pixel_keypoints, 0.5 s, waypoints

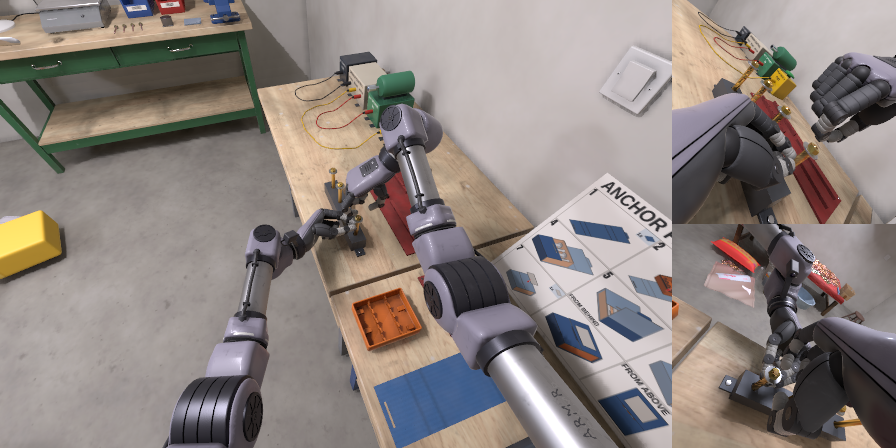R 64 -31 719, 0 62 79, -98 16 -12, 15, tips 15 25 109, 23 67 109, 5 43 74, -11 40 66, -27 38 60. L 39 5 744, 99 8 14, 3 78 -62, 0, tips 15 -43 123, 21 -53 125, 5 -54 124, -12 -41 61, -27 -39 55. Base. Head -16 52. Camera 1456, 0 -62 -78

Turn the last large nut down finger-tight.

R526433510530485510514489507t500500500i500500501m500500499r500500500l500500500 L470497499519507498518498498t501497499i500505498m500500500r500500499l500500499 B500500500
